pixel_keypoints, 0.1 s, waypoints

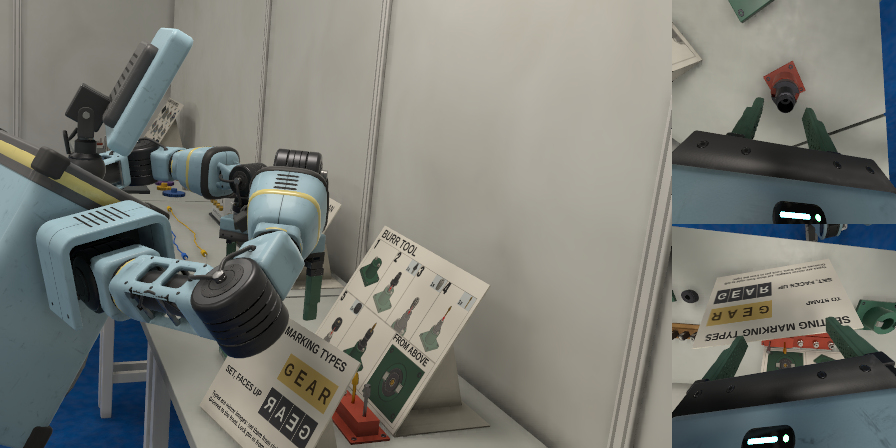R -78 123 1271, -9 97 22, -63 -23 74, 110. L -202 106 1748, -9 97 22, -94 -16 30, 55. Camera 634, 9 -97 -22

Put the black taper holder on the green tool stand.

R457504500 L412492500393566500424575500
